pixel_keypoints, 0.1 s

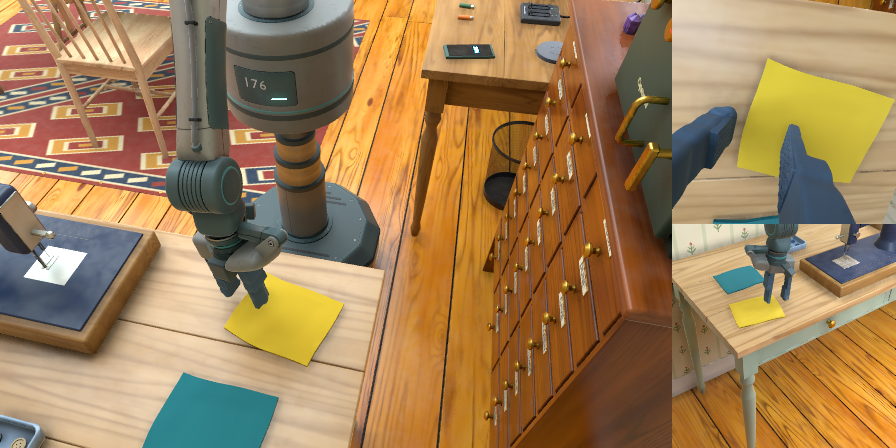R -130 120 794, 16 69 70, 88 22 -41, 46. Camera 1476, -2 -66 -76

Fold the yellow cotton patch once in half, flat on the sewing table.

R398537507
